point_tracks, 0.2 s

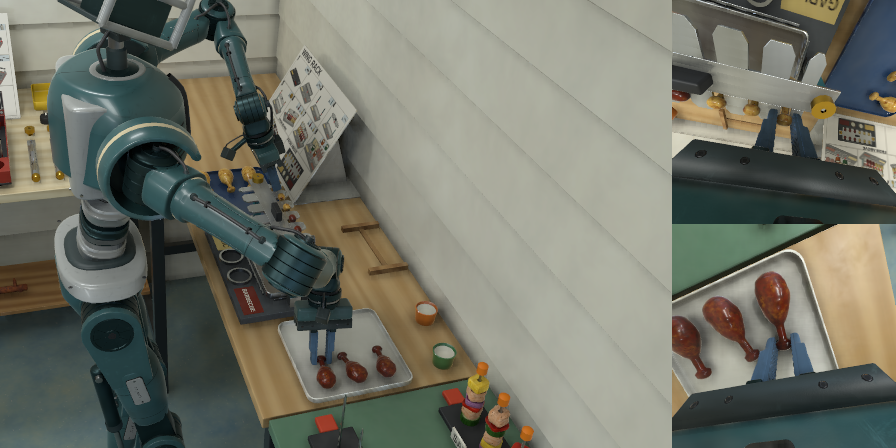R -30 272 1720, -5 94 33, -97 3 -22, 20. L -145 -98 1978, 20 74 64, -34 -56 76, 20. Base. Camera 1209, 9 -82 -56
0: (322.6, 302.5, 1.681)
1: (329.6, 355.6, 1.725)
2: (310.6, 356.9, 1.716)
10: (260.2, 140.2, 1.902)
11: (270.9, 177.0, 1.993)
12: (275.8, 185.8, 1.963)
base: (0.000, 0.000, 0.000)

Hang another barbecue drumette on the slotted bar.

0: (324.2, 289.8, 1.663)
1: (330.8, 343.8, 1.707)
2: (312.6, 345.0, 1.698)
10: (260.1, 140.9, 1.902)
11: (271.1, 177.8, 1.993)
12: (275.6, 186.1, 1.965)
